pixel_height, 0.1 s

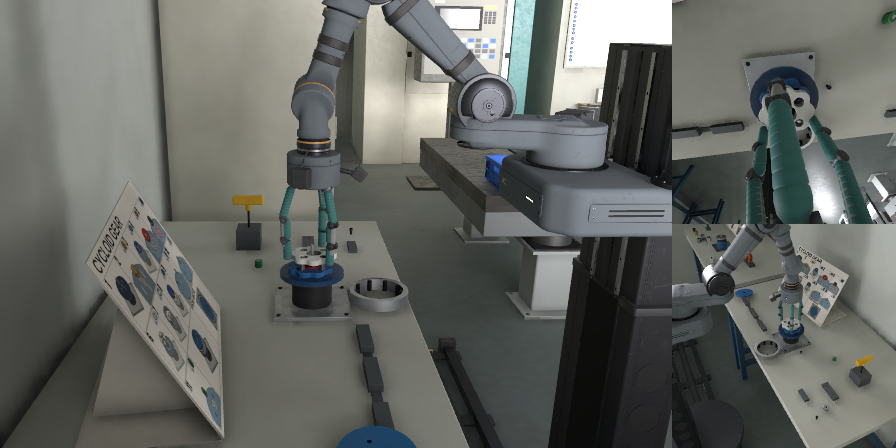R -38 419 1151, 0 100 0, -66 0 76, 84. Base. Camera 532, 0 30 95, 100 -2 0

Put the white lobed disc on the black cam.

R312253110500500500494
